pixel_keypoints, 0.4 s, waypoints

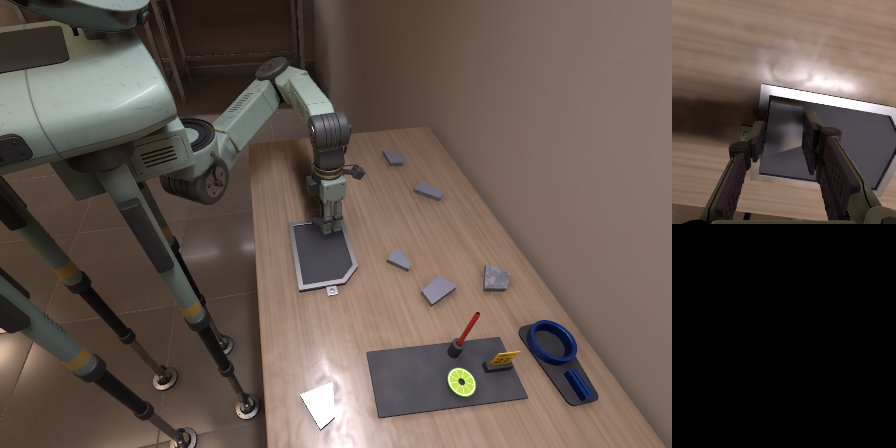R -20 -12 852, -2 69 72, 37 68 -63, 41. Base. Camera 650, 2 -69 -72

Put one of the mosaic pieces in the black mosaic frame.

R492438509488483506496505511 B499500500
